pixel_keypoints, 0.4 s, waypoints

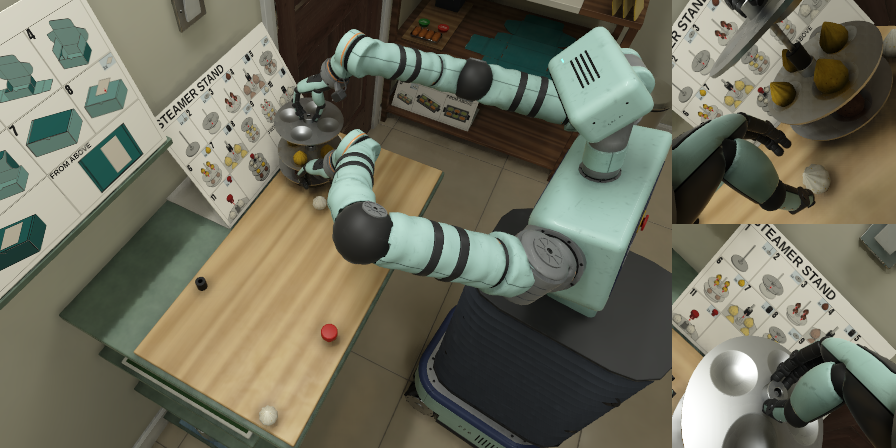R -63 -247 1109, -7 65 75, -90 -36 23, 17, tips 12 23 104, 20 53 105, 5 54 105. L -38 -83 1133, -1 59 81, 89 38 -26, 50, tips 13 -8 105, 20 -71 105, 6 -71 105. Base. Camera 1795, 1 -59 -81

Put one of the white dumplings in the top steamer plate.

R474285524476355524468349521t502516495i499492497m500493497 L482408527494467525471453523t500494500i500505500m500506500 B501500500
